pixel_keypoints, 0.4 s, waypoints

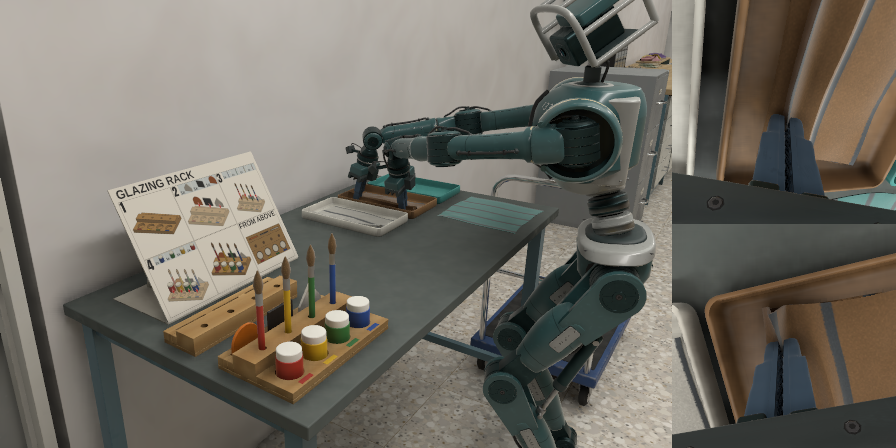R 73 -94 1951, -21 85 48, 59 -28 76, 2. L 212 -58 1849, 16 80 58, 56 -56 61, 2. Base. Camera 614, -1 -94 -35

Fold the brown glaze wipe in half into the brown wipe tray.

R529408500518459497523454503 L562423500568466502563476497 B500500500
